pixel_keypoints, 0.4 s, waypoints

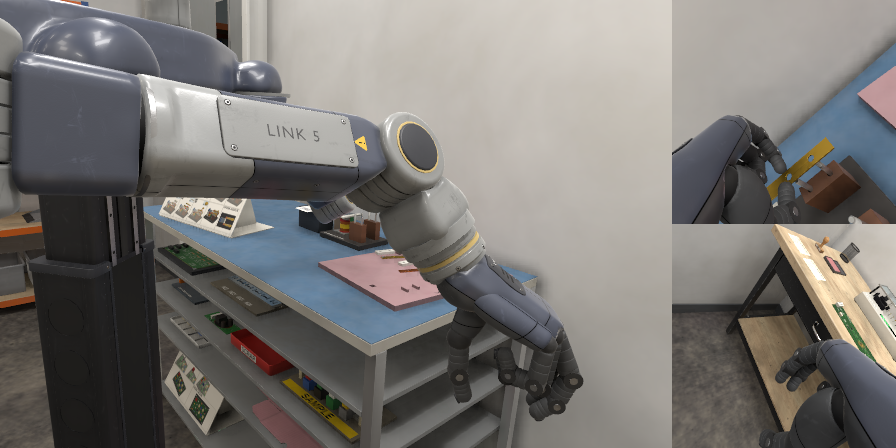R 152 157 430, -3 97 24, 98 8 -19, 49, tips 15 14 125, 24 79 126, 6 78 125, -10 40 66, -21 40 60. L 104 -51 1483, 6 94 33, -84 23 -50, 4, tips 17 -33 106, 18 -59 109, 6 -45 63, -11 -43 56, -22 -42 51. Base. Camera 428, 4 -97 -25

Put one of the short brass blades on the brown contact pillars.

R679568501621742501705760498t500500500m500499500r500500500l500500499 L530422500529477502533476499t500492496i502511494m500500500r500500500l501501501 B499501500
